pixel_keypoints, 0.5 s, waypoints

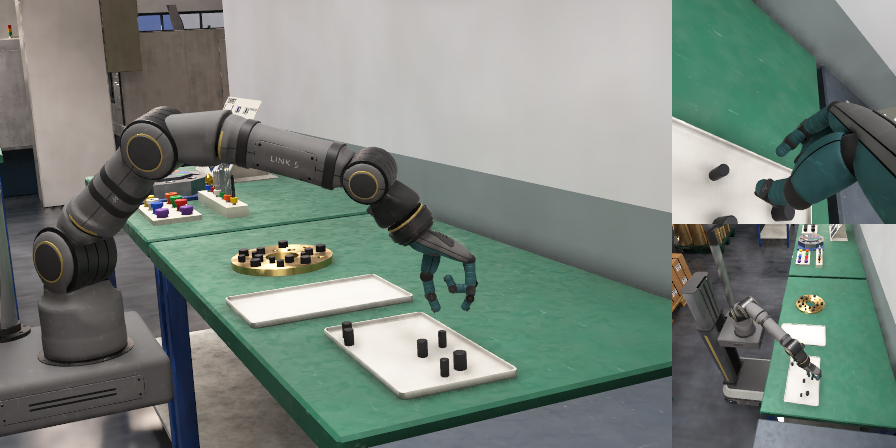R 160 111 1230, 5 98 21, 100 -5 -1, 17, tips 13 19 105, 13 60 105, 5 36 62. Base. Camera 441, -5 -98 -20

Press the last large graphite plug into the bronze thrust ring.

R620517450608648452636647450t500500500i500499500m500500500
